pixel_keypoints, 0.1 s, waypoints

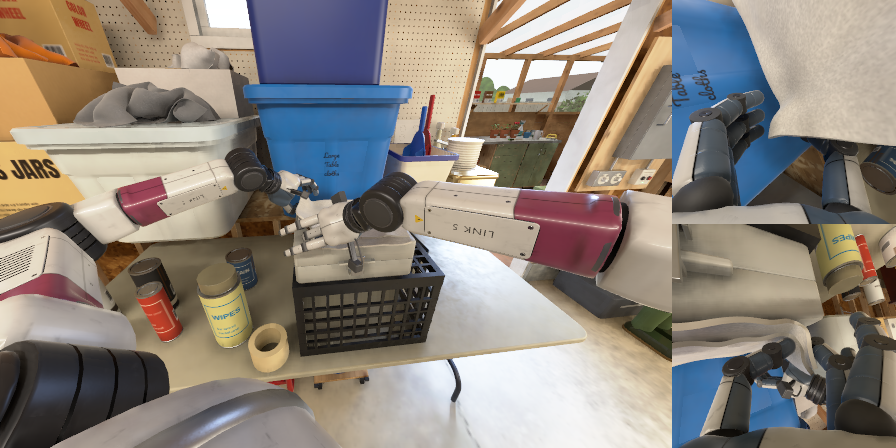R -43 26 523, -53 25 81, -80 16 -58, 0, tips 0 4 136, 23 79 144, 0 19 148, -23 78 145. L -97 -76 693, 42 18 89, -41 91 1, 31, tips 0 18 145, 23 -31 146, 0 -30 147, -23 -31 146. Head 38 28. Camera 1419, 0 -88 -47

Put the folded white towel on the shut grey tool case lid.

R509495499484514500477516500t500495502i500510494m500491496r500510494 L441443496464471497469453497t500500500i500499500m500500500r500499500 E498499
